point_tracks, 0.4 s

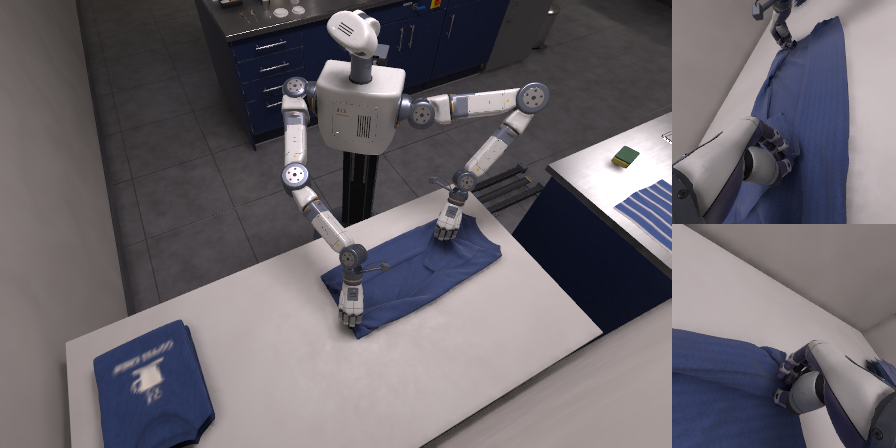R 65 308 1212, 0 66 75, -4 75 -66, 12, tips 15 33 124, 21 60 126, 4 60 125, -13 61 122, -28 63 109. L 390 33 1372, 0 59 81, 43 -73 53, 0, tips 16 -43 122, 21 -58 125, 4 -56 124, -13 -53 122, -28 -55 109. Base. Camera 1183, 0 -59 -81
0: (356.0, 297.2, 1.122)
1: (354.5, 310.8, 1.223)
2: (354.4, 319.7, 1.201)
3: (0.015, 0.033, 0.124)
4: (0.021, 0.060, 0.126)
5: (0.004, 0.060, 0.125)
6: (-0.013, 0.061, 0.122)
7: (-0.028, 0.063, 0.109)
10: (445.9, 212.5, 1.275)
11: (438.9, 229.9, 1.377)
12: (437.4, 233.8, 1.367)
13: (0.016, -0.043, 0.122)
14: (0.021, -0.058, 0.125)
15: (0.004, -0.056, 0.124)
16: (-0.013, -0.053, 0.122)
17: (-0.028, -0.055, 0.109)
base: (0.000, 0.000, 0.000)

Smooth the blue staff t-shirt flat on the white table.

0: (355.9, 297.5, 1.123)
1: (354.4, 310.9, 1.225)
2: (354.3, 320.2, 1.202)
3: (0.015, 0.031, 0.125)
7: (-0.027, 0.063, 0.109)
10: (448.8, 207.9, 1.284)
11: (441.8, 225.5, 1.387)
12: (439.9, 229.2, 1.377)
13: (0.016, -0.051, 0.119)
14: (0.020, -0.051, 0.122)
15: (0.004, -0.055, 0.124)
16: (-0.013, -0.052, 0.122)
17: (-0.028, -0.056, 0.109)
